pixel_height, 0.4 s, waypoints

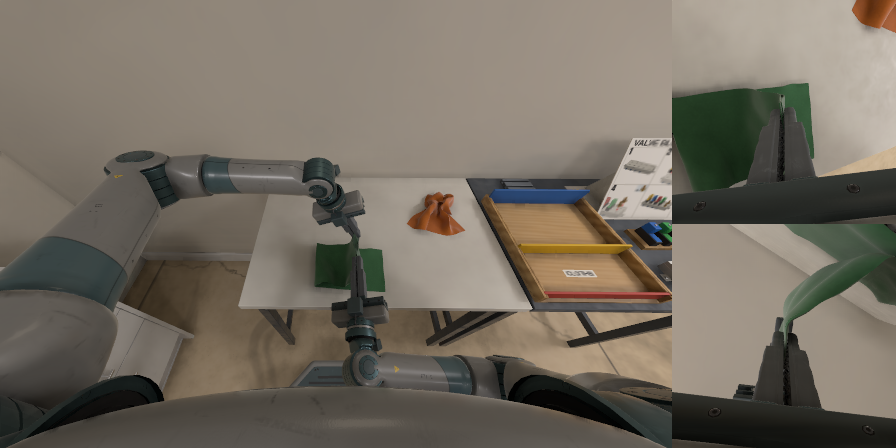R 61 561 302, 3 7 100, -93 38 0, 3. L 60 563 402, 38 92 9, 92 -38 -1, 3. Base. Head 0 52. Camera 687, 0 79 61, 100 0 0

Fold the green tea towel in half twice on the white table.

R366267101500501534497 L363238095501500534497 B500500500 E504500
